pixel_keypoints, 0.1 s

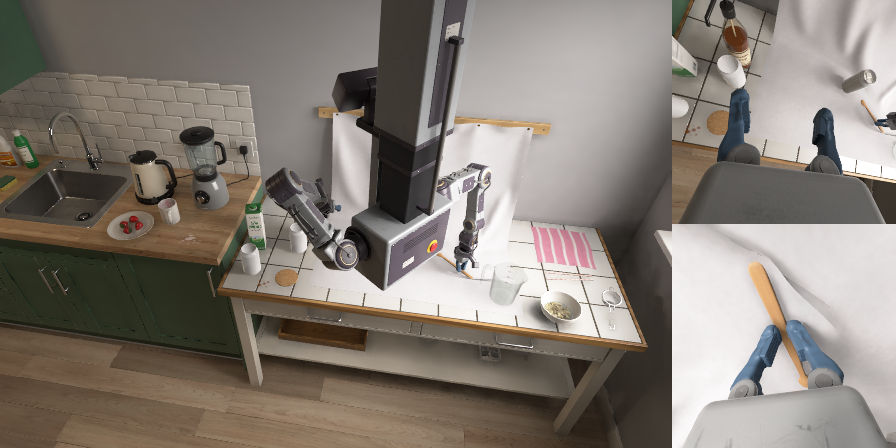R 545 191 1970, 1 76 65, -84 36 -41, 7. L -33 -63 1709, 10 4 99, 99 8 -10, 72. Base. Camera 2236, 0 -76 -64

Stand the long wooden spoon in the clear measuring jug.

R628542487626570488619575487 L486470500 B500500500
